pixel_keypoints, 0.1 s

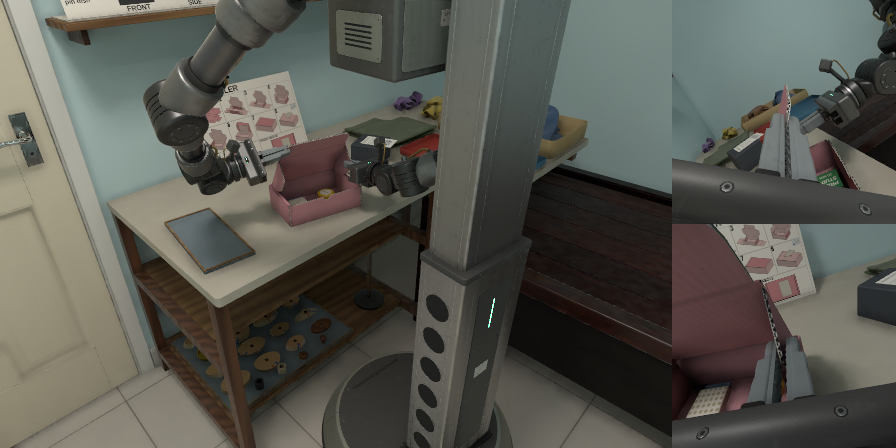R 41 -178 1359, -52 -29 80, 85 -28 45, 7. L -137 -195 1225, 90 -36 25, 42 88 -24, 2. Base. Camera 676, -3 -86 -52

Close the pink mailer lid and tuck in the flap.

R545403505514407503523404508 L406413500449394504447388502 B500500500
